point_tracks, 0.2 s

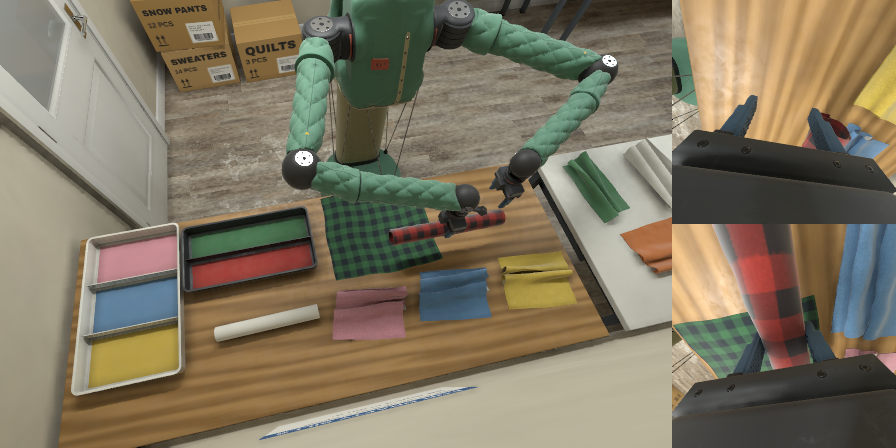R 392 13 1250, -1 44 90, 21 88 -43, 53. L 601 -104 1294, 0 43 90, 21 88 -42, 72. Base. Camera 1272, 1 -43 -90
0: (454.5, 211.0, 1.142)
1: (440.6, 217.7, 1.266)
2: (447.5, 235.7, 1.235)
10: (511.4, 177.5, 1.186)
11: (501.6, 205.7, 1.275)
12: (491.7, 184.8, 1.313)
base: (0.000, 0.000, 0.000)

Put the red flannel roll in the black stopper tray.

0: (454.6, 210.9, 1.142)
1: (440.9, 218.2, 1.265)
2: (447.3, 234.9, 1.236)
10: (511.4, 177.5, 1.186)
11: (501.7, 205.6, 1.275)
12: (491.8, 184.7, 1.313)
base: (-0.001, -0.009, 0.001)
